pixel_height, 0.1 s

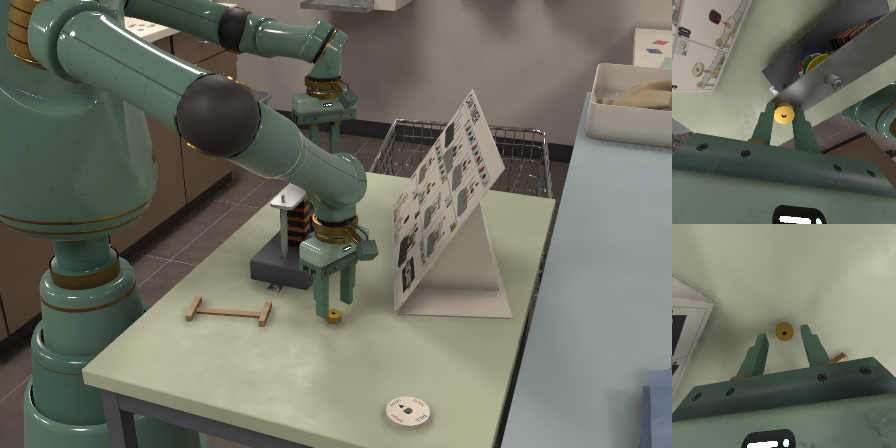R 1 625 987, 0 100 0, -69 0 -73, 46. L -21 496 1305, 0 100 0, -94 0 -33, 26. Base. Camera 662, 0 44 90, 100 0 0

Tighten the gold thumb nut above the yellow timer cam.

R333301036 L323154166500500500494 B500500500
